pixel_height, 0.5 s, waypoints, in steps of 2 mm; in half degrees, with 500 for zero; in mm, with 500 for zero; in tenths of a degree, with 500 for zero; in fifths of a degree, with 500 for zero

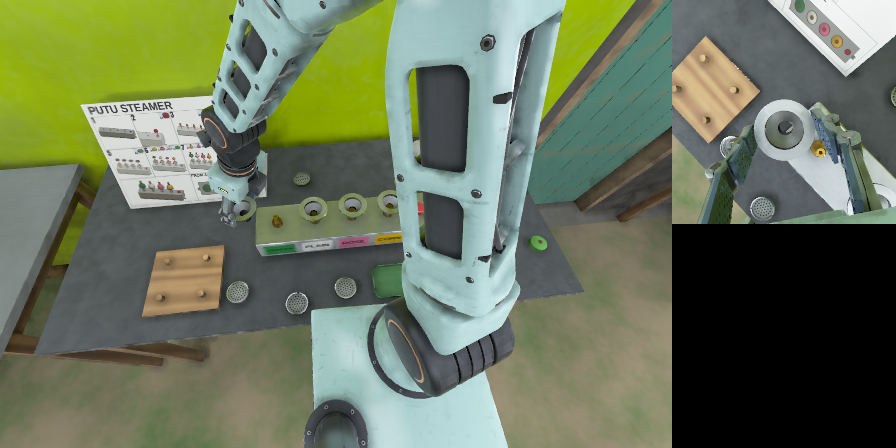R -222 539 356, -28 95 12, 40 0 92, 70. Base. Head -4 60. Camera 1530, 0 87 50, 100 0 0

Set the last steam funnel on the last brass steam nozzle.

R271204489500500499497
